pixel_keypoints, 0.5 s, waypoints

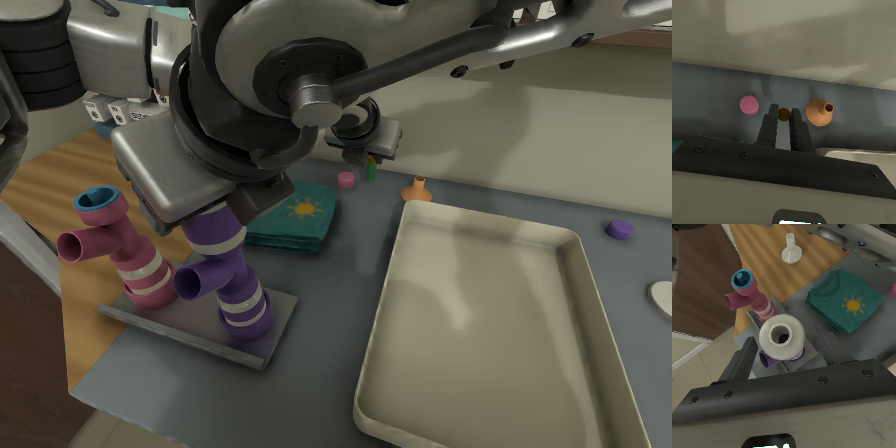R -113 -24 276, -49 24 84, 68 -50 54, 76. L 66 -124 565, 27 13 95, 91 28 -30, 16. Base. Head 15 43. Camera 393, 0 -73 -68

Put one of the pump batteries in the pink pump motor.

R412217285315428360428365383 L522355500540398504530394496 B500500500
